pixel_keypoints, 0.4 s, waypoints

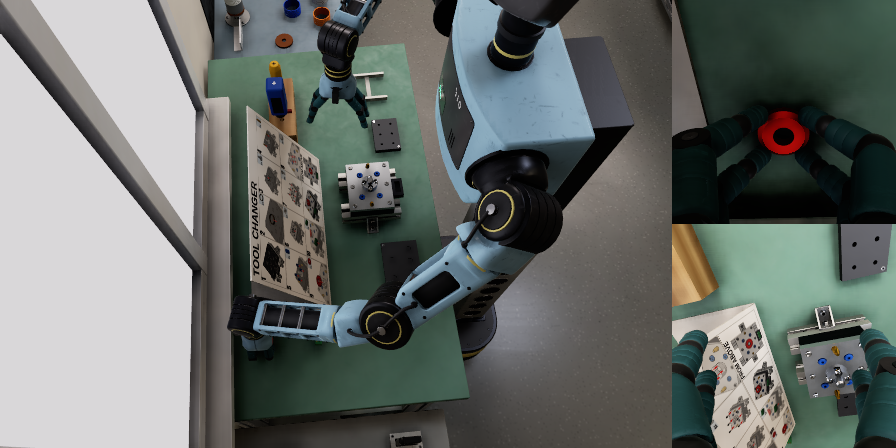R 5 -263 1298, 0 53 85, 99 11 -7, 112, tips 19 -66 131, 19 66 131, -19 66 131, -19 -66 131. L -169 272 1254, 2 41 91, 5 91 -41, 22, tips 19 18 130, 19 -20 131, -19 -18 131, -19 17 131. Base. Camera 2106, -2 -41 -91

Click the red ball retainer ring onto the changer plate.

R501281500t500500500i500500500m500500500r500500500 L418653494426678498426664491t500494498i500509497m500507498r500494498 B500500500
